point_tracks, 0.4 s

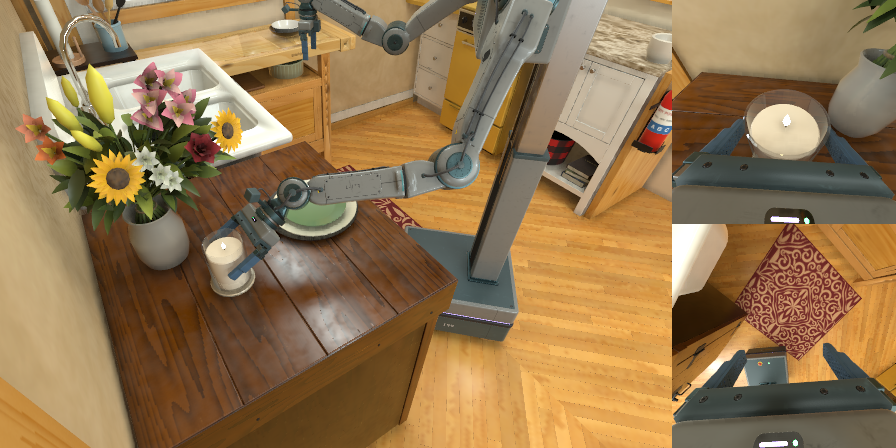R -103 -678 1544, 1 73 69, 22 -67 71, 110. L -248 73 876, -74 67 -2, -53 -58 62, 110. Camera 1646, -1 -73 -68
0: (307.0, 17.0, 1.461)
1: (304.2, 56.3, 1.498)
2: (312.9, 44.4, 1.590)
10: (263.9, 219.5, 0.878)
11: (213.8, 238.1, 0.917)
12: (234.8, 274.7, 0.836)

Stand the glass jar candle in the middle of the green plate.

0: (306.9, 17.1, 1.461)
1: (304.1, 56.4, 1.498)
2: (312.8, 44.5, 1.590)
10: (263.8, 218.5, 0.877)
11: (216.2, 241.6, 0.904)
12: (231.7, 268.6, 0.845)
